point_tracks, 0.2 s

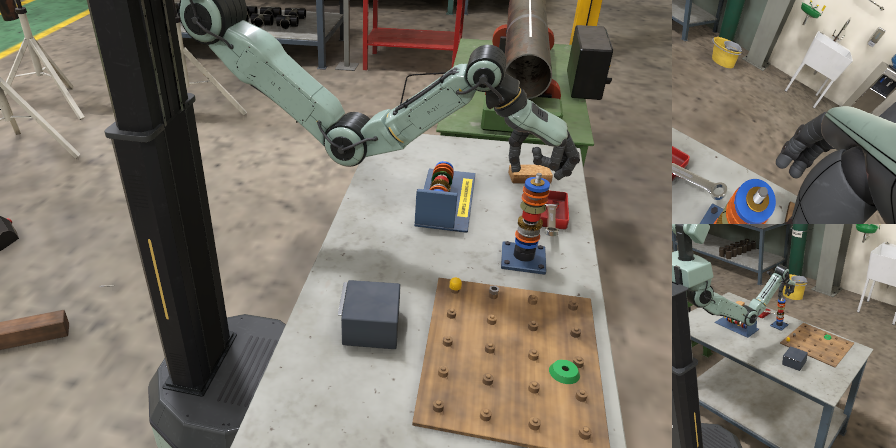R 426 -121 1315, 8 75 65, 96 12 -26, 67, tips 19 13 149, 31 99 150, 9 100 150, -14 48 80. Base. Camera 894, -2 -83 -56
0: (544.9, 116.8, 1.236)
1: (515.5, 164.0, 1.326)
2: (558.5, 168.0, 1.304)
3: (0.019, 0.013, 0.149)
4: (0.031, 0.099, 0.150)
5: (0.009, 0.100, 0.150)
6: (-0.014, 0.048, 0.080)
base: (0.000, 0.000, 0.000)

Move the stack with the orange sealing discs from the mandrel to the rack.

0: (545.0, 125.8, 1.261)
1: (515.3, 171.4, 1.351)
2: (559.8, 175.6, 1.328)
3: (0.019, 0.010, 0.149)
4: (0.031, 0.101, 0.150)
5: (0.009, 0.102, 0.150)
6: (-0.013, 0.048, 0.080)
